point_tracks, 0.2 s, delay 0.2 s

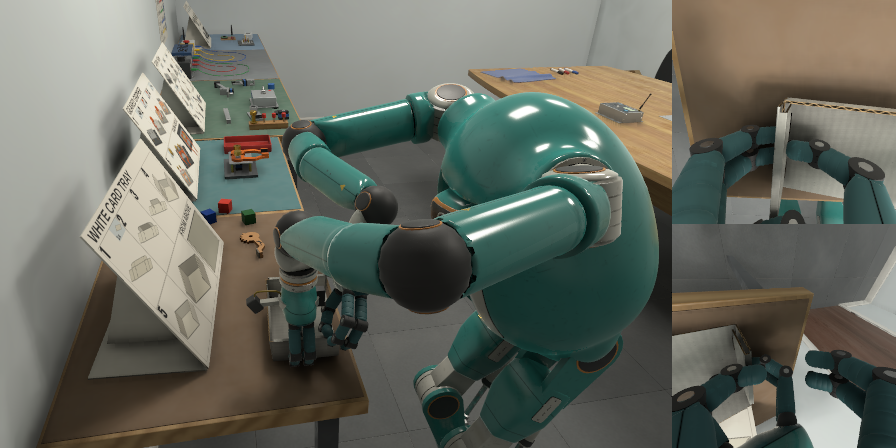R -8 194 848, -32 95 -7, 33 5 -94, 36, tips 0 -25 127, 12 28 131, -12 28 131. L -63 224 896, -3 89 46, -19 -45 87, 3, tips 0 10 127, 12 -9 133, -12 -10 133. Base. Camera 629, 2 -88 -47
0: (353.3, 272.2, 0.855)
1: (324.4, 338.3, 0.874)
2: (335.6, 347.4, 0.821)
3: (0.000, -0.025, 0.127)
4: (0.012, 0.028, 0.131)
5: (-0.012, 0.028, 0.131)
10: (297.7, 295.5, 0.842)
11: (297.3, 349.0, 0.906)
12: (299.0, 357.9, 0.886)
13: (0.000, 0.010, 0.127)
14: (0.012, -0.009, 0.133)
15: (-0.012, -0.010, 0.133)
base: (0.000, 0.000, 0.000)

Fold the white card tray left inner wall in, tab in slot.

0: (357.0, 267.4, 0.854)
1: (327.1, 332.6, 0.884)
2: (341.8, 344.3, 0.807)
3: (0.000, -0.047, 0.135)
4: (0.012, 0.030, 0.131)
5: (-0.012, 0.030, 0.131)
10: (297.3, 295.6, 0.843)
11: (296.9, 347.9, 0.910)
12: (299.0, 359.0, 0.885)
13: (0.000, 0.013, 0.127)
14: (0.012, -0.013, 0.133)
15: (-0.012, -0.014, 0.133)
